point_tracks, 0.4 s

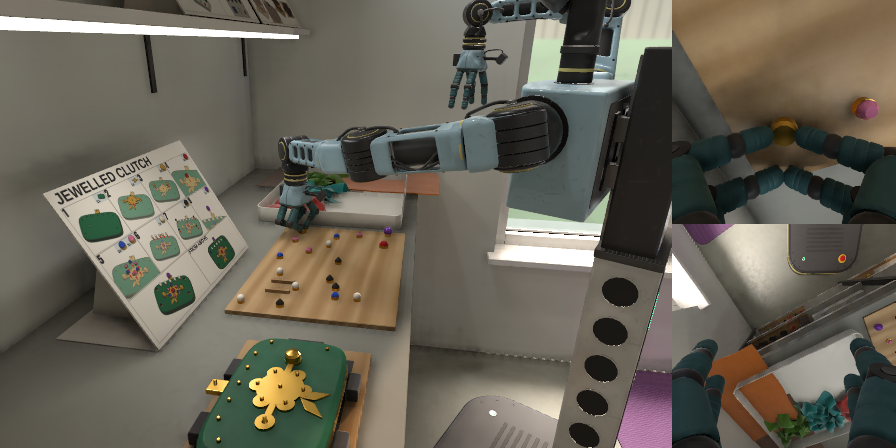R 363 -335 1274, 0 93 36, -62 28 -73, 112, tips 19 -66 131, 19 66 131, -19 66 131, -19 -66 131. L -102 20 1235, 0 93 36, -52 31 -80, 14, tips 19 15 109, 19 -15 109, -19 -7 109, -19 7 109. Base. Camera 476, 0 -93 -36
0: (472.1, 54.1, 1.231)
1: (477.0, 98.6, 1.322)
2: (457.0, 102.9, 1.226)
3: (0.019, -0.066, 0.131)
4: (0.019, 0.066, 0.131)
5: (-0.019, 0.066, 0.131)
6: (-0.019, -0.066, 0.131)
10: (295.0, 187.2, 1.192)
11: (292.7, 232.7, 1.222)
12: (300.3, 228.5, 1.249)
13: (0.019, 0.015, 0.109)
14: (0.019, -0.015, 0.109)
15: (-0.019, -0.007, 0.109)
16: (-0.019, 0.007, 0.109)
base: (0.000, 0.000, 0.000)

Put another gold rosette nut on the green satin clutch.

0: (472.0, 54.1, 1.231)
1: (476.9, 98.6, 1.322)
2: (456.9, 102.9, 1.226)
10: (295.0, 185.8, 1.191)
11: (294.3, 230.5, 1.226)
12: (298.7, 228.0, 1.242)
13: (0.019, 0.012, 0.108)
14: (0.019, -0.010, 0.106)
15: (-0.019, -0.005, 0.106)
16: (-0.019, 0.004, 0.106)
